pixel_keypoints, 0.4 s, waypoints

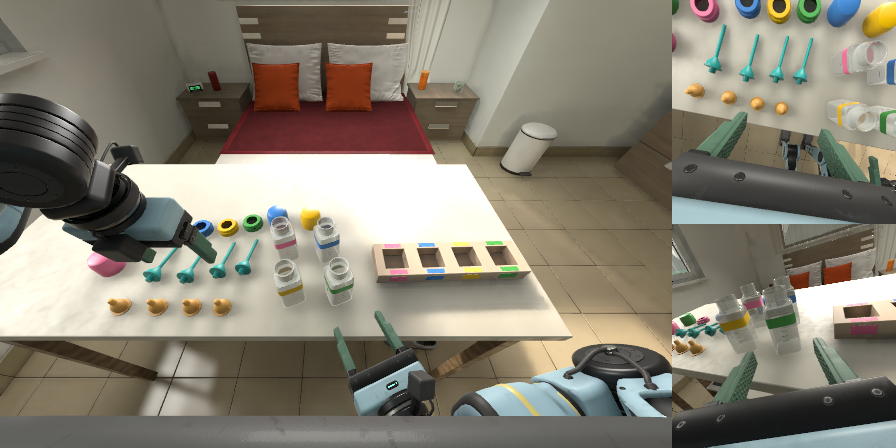R 43 188 431, -37 -57 73, 93 -28 25, 72. L -252 49 376, 1 52 85, 100 1 -1, 90. Base. Head 0 49. Camera 509, 0 -66 -75

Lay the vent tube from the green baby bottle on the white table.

R558762500 L268464453368542454295542452 B500500500
